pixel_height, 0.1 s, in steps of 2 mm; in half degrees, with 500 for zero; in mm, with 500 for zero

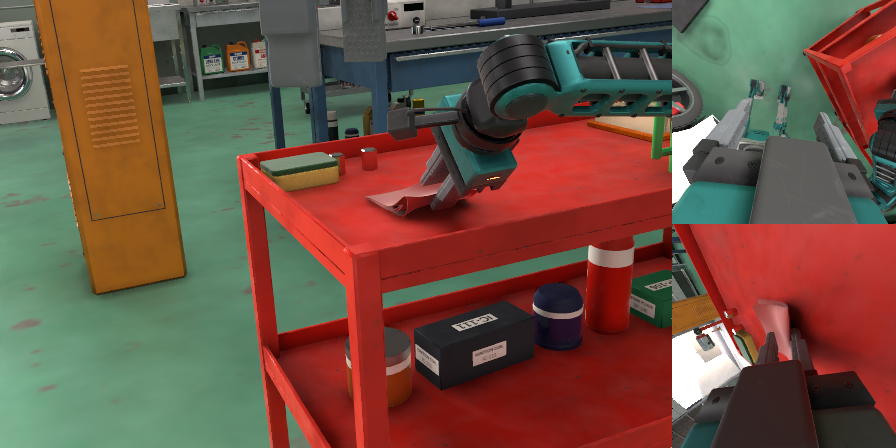R 104 246 799, -26 69 68, 26 72 -64, 22. L -5 48 453, 0 100 0, 40 0 92, 94. Camera 1094, -2 33 94, 100 7 0

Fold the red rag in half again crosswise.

R439184426 L332052523
